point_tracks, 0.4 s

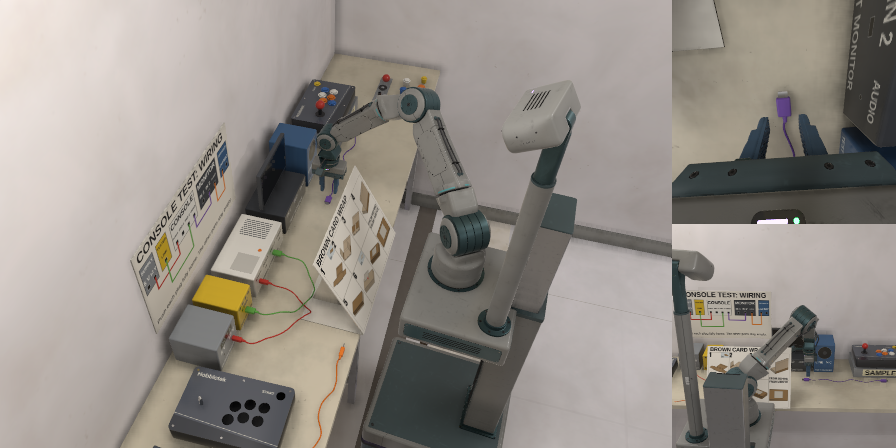R -24 -124 2128, -1 69 72, -96 -21 18, 36. Base. Camera 1505, 1 -69 -72
0: (328.4, 160.9, 2.042)
1: (335.8, 189.0, 2.123)
2: (320.4, 185.8, 2.133)
base: (0.000, 0.000, 0.000)

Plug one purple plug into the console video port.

0: (328.4, 162.3, 2.045)
1: (335.9, 190.3, 2.126)
2: (320.5, 187.1, 2.136)
